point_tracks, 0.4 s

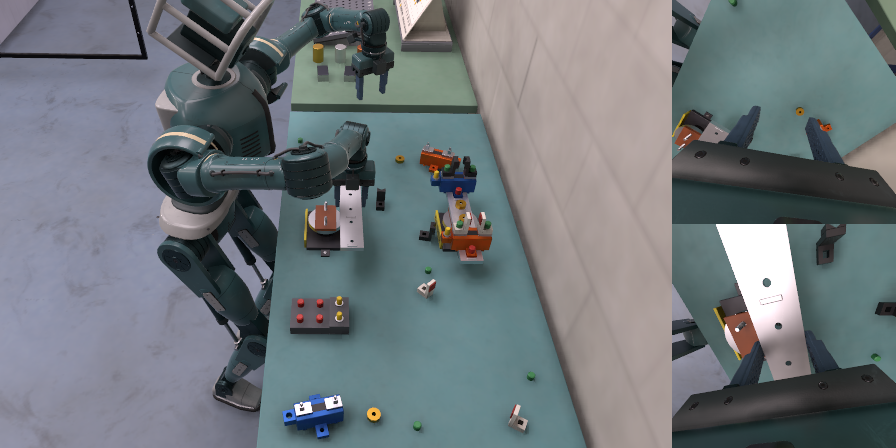R 38 -58 1476, -2 71 71, 100 1 2, 56. L 101 -379 1635, -1 71 70, 88 -33 34, 64. Base. Camera 1110, 2 -71 -70
0: (351.6, 164.4, 1.392)
1: (334.9, 200.3, 1.476)
2: (364.1, 200.6, 1.477)
10: (372.4, 52.2, 1.551)
11: (382.6, 87.2, 1.649)
12: (357.4, 94.5, 1.621)
base: (0.000, 0.000, 0.000)

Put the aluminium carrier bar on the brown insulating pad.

0: (331.6, 165.4, 1.392)
1: (317.9, 201.3, 1.476)
2: (343.3, 201.6, 1.478)
10: (372.2, 52.1, 1.551)
11: (382.4, 87.1, 1.649)
12: (357.2, 94.4, 1.620)
